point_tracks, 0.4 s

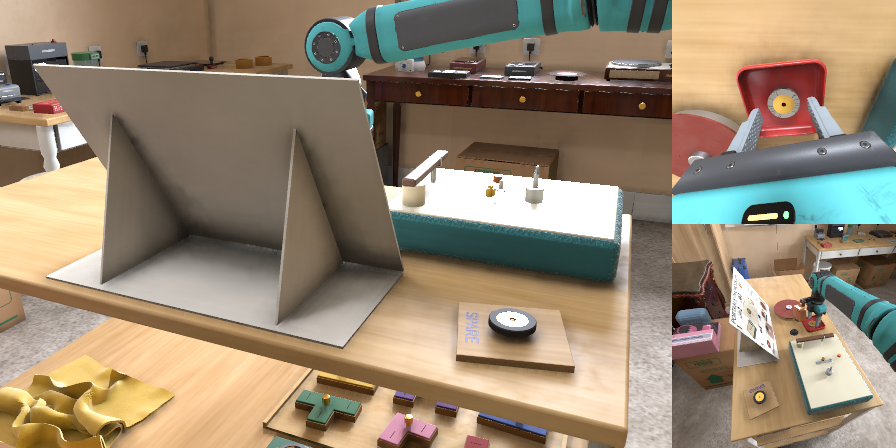R 5 -73 1037, 1 93 36, 98 6 -18, 63. Camera 341, -2 -93 -36
0: (337.1, 109.8, 0.994)
1: (314.0, 179.1, 1.044)
2: (362.0, 181.3, 1.029)

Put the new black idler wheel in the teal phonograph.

0: (356.1, 64.8, 0.932)
1: (330.5, 140.7, 0.982)
2: (381.8, 142.5, 0.967)
